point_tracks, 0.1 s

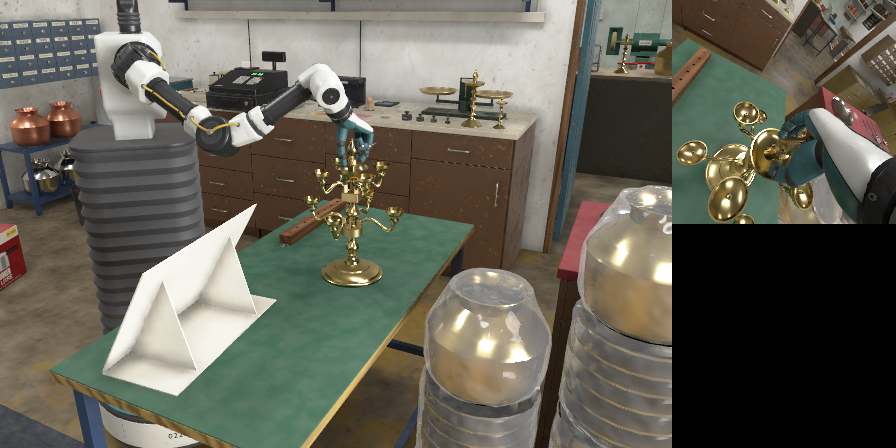R 42 -172 1521, 0 93 36, 70 -26 67, 44, tips 15 17 125, 24 76 125, 6 76 125, -10 40 66, -21 39 59. Base. Camera 740, -1 -93 -37
0: (351.3, 113.1, 1.478)
1: (342.6, 160.5, 1.500)
2: (359.1, 156.0, 1.543)
3: (0.015, 0.017, 0.125)
4: (0.024, 0.076, 0.125)
5: (0.006, 0.076, 0.125)
6: (-0.010, 0.040, 0.066)
7: (-0.021, 0.039, 0.059)
base: (0.000, 0.000, 0.000)

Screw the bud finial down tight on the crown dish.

0: (351.7, 113.2, 1.477)
1: (346.1, 161.2, 1.495)
2: (356.4, 155.5, 1.548)
7: (-0.021, 0.039, 0.058)
